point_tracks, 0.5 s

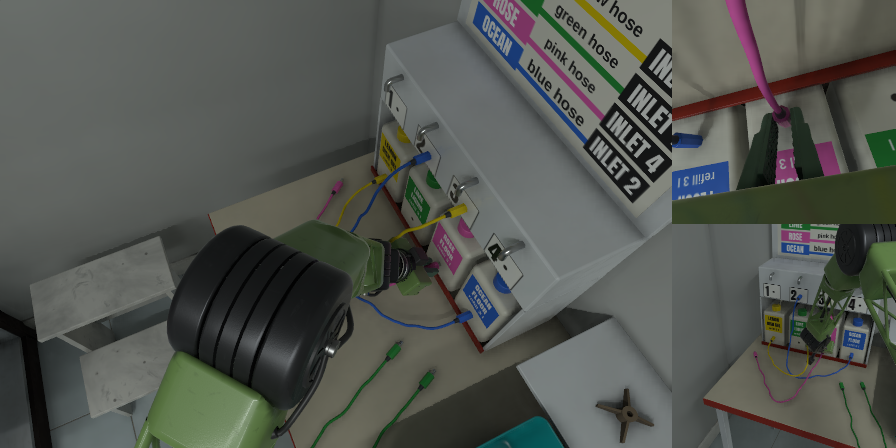R 210 95 1043, 65 9 76, -41 -80 44, 16. Base. Camera 1015, -1 -48 -88
0: (401.7, 265.0, 0.952)
1: (435.5, 273.3, 1.035)
2: (427.2, 259.3, 1.051)
base: (0.000, 0.000, 0.000)

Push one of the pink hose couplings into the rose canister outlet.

0: (406.8, 263.1, 0.955)
1: (438.2, 268.3, 1.041)
2: (433.6, 260.6, 1.050)
